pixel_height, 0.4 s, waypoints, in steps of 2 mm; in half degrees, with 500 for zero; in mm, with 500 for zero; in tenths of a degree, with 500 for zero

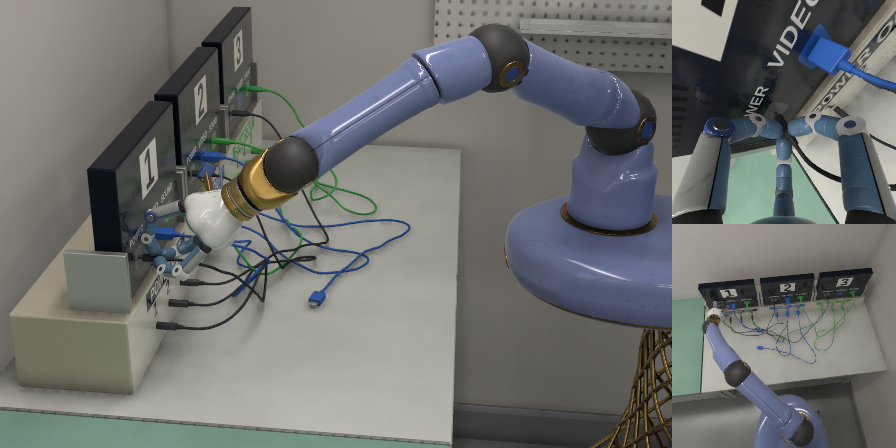R -255 675 1327, -79 61 7, 60 80 -6, 8, tips 0 -10 131, 12 6 131, -10 6 131. Base. Camera 1645, 0 42 91, 100 -1 0

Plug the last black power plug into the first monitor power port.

R151257485501500503492t500504498i477492479m521494482 B500500500
